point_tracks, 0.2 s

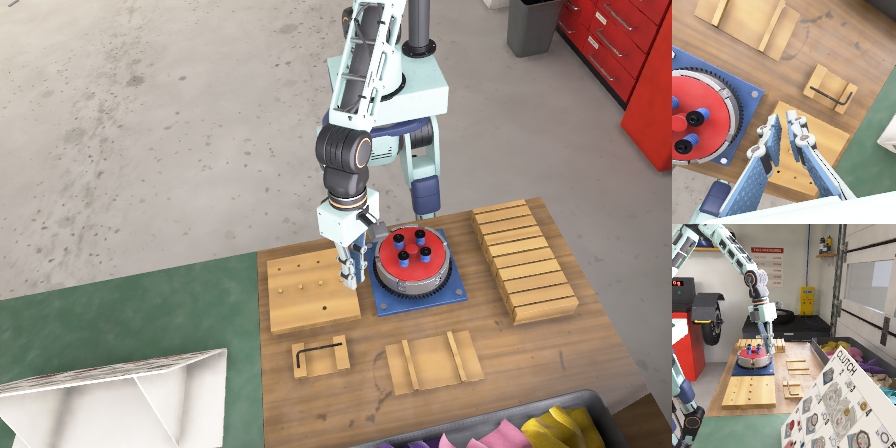R 33 97 898, 8 76 65, -65 53 -54, 11. Base. Camera 903, -13 -62 -77
0: (349.1, 226.6, 0.820)
1: (357.8, 269.3, 0.906)
2: (347.4, 279.1, 0.889)
base: (0.000, 0.000, 0.000)

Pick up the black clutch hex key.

0: (335.2, 233.1, 0.817)
1: (344.4, 277.0, 0.901)
2: (336.6, 287.9, 0.880)
